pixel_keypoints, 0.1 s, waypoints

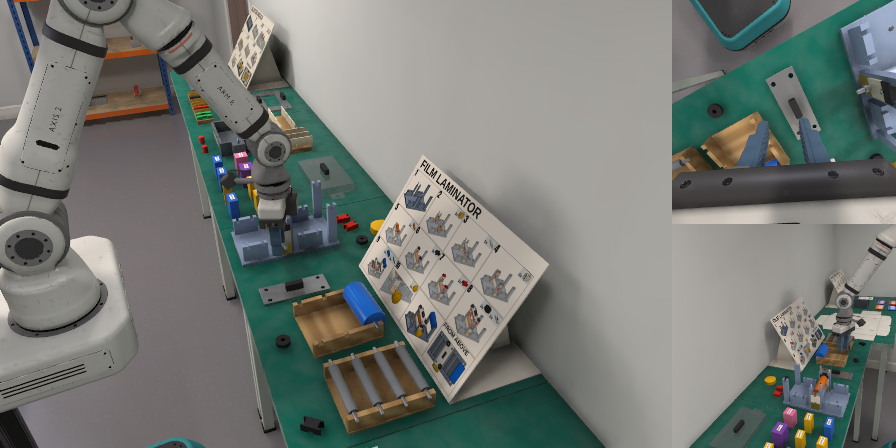R -118 40 1123, 2 83 55, 3 -55 83, 34. Base. Camera 789, -3 -84 -55

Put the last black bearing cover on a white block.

R442508431443599433451572435 B500500500
